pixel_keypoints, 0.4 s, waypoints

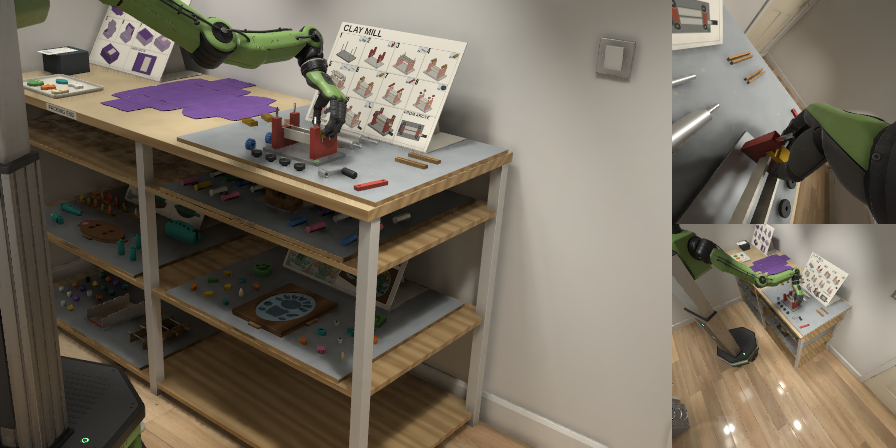R -28 -228 2036, -23 96 13, 78 26 -57, 28, tips 15 25 125, 21 69 126, 4 67 126, -13 68 122. Base. Camera 652, 3 -92 -38

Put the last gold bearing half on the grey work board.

R499286500484357497491361503t501511498i500491498m501493499r500490500 B500500500
